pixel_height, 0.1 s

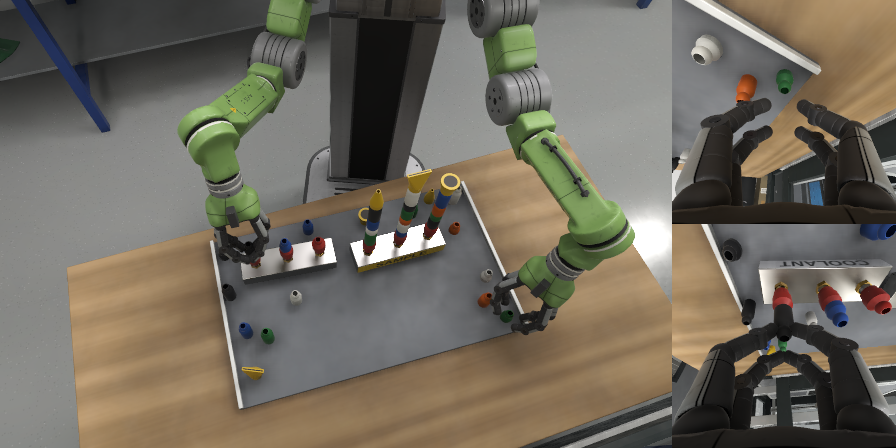R -157 849 366, 14 91 -39, 97 -5 23, 10, tips 19 -13 145, 18 14 146, -18 5 145, -18 -5 145. L 352 915 266, -30 91 -27, 68 0 -73, 28, tips 18 22 146, 18 -22 146, -18 -21 146, -18 21 147. Base. Camera 992, 1 89 45, 100 -1 0

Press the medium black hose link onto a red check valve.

R249251133500500500490t500515493i499473486m500476485r500524485 L511312076500500500501i500499500m500500500r500500500 B500500500
